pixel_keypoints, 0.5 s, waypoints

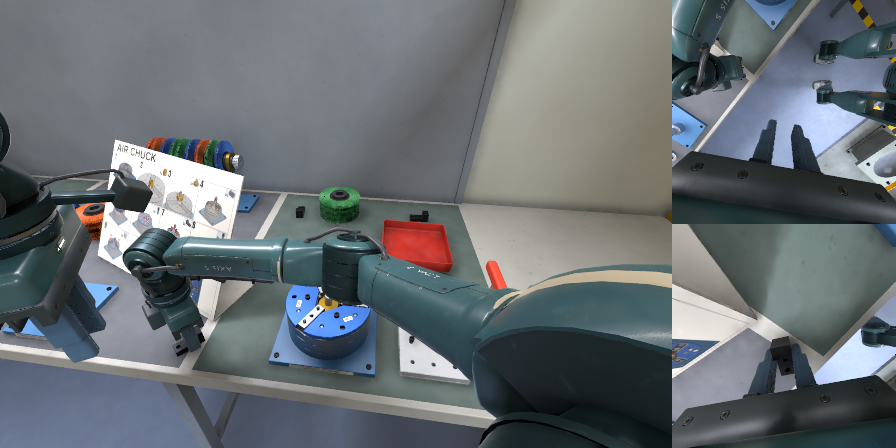R -275 216 579, 0 82 57, 65 43 -62, 22. L -248 110 304, 0 82 57, 37 53 -76, 22. Base. Head -37 34. Camera 522, 0 -82 -57

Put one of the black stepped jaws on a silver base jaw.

R335577455352644448357654473 L179519500 B500500500
